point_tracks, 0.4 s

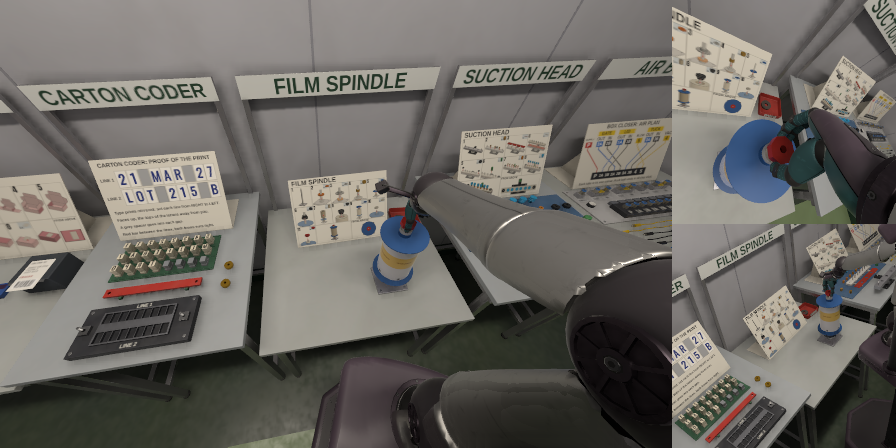R 213 -5 656, -1 67 74, 37 -69 62, 38, tips 15 20 124, 24 73 126, 6 73 125, -10 43 56, -22 42 51. Base. Head 13 48. Camera 826, 0 -67 -74
0: (419.4, 189.4, 0.567)
1: (406.1, 228.4, 0.638)
2: (409.3, 214.9, 0.674)
3: (0.015, 0.020, 0.124)
4: (0.024, 0.073, 0.126)
5: (0.006, 0.073, 0.125)
6: (-0.010, 0.043, 0.056)
7: (-0.022, 0.042, 0.051)
base: (0.000, 0.000, 0.000)
head: (0.224, 0.838)

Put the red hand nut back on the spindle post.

0: (419.2, 189.6, 0.567)
1: (401.9, 224.1, 0.650)
2: (413.2, 219.1, 0.663)
3: (0.019, 0.046, 0.117)
4: (0.022, 0.057, 0.122)
5: (0.006, 0.059, 0.121)
7: (-0.021, 0.041, 0.052)
head: (0.222, 0.838)
